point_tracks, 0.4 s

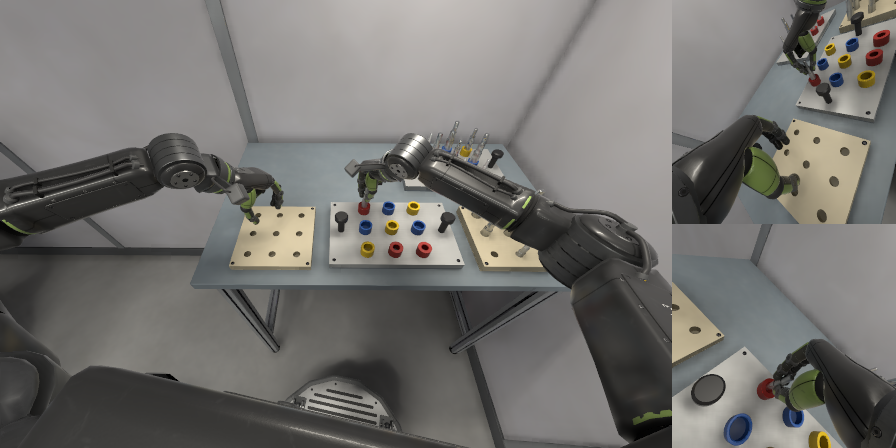R 81 -78 664, -6 63 78, -26 -76 59, 4, tips 16 36 124, 24 54 126, 7 55 125, -10 43 56, -22 42 51. L -163 -30 572, 1 63 78, -59 63 -51, 46, tips 15 -16 124, 23 -78 126, 7 -77 125, -10 -41 66, -21 -39 59. Base. Camera 551, 0 -63 -77
0: (373.4, 156.6, 0.570)
1: (366.8, 197.0, 0.657)
2: (363.8, 190.8, 0.671)
3: (0.016, 0.036, 0.124)
4: (0.024, 0.054, 0.126)
5: (0.007, 0.055, 0.125)
6: (-0.010, 0.043, 0.056)
7: (-0.022, 0.042, 0.051)
10: (250.3, 168.4, 0.479)
11: (253.8, 218.9, 0.555)
12: (274.7, 201.6, 0.589)
13: (0.015, -0.016, 0.124)
14: (0.023, -0.078, 0.126)
15: (0.007, -0.077, 0.125)
16: (-0.010, -0.041, 0.066)
17: (-0.021, -0.039, 0.059)
base: (0.000, 0.000, 0.000)

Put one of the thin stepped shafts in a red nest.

0: (373.1, 159.4, 0.577)
1: (366.4, 198.4, 0.665)
2: (363.9, 193.3, 0.676)
3: (0.016, 0.045, 0.121)
4: (0.023, 0.049, 0.124)
5: (0.006, 0.052, 0.124)
10: (250.4, 168.4, 0.478)
11: (253.8, 219.0, 0.555)
12: (274.7, 201.6, 0.588)
13: (0.015, -0.016, 0.125)
14: (0.023, -0.078, 0.125)
15: (0.007, -0.078, 0.125)
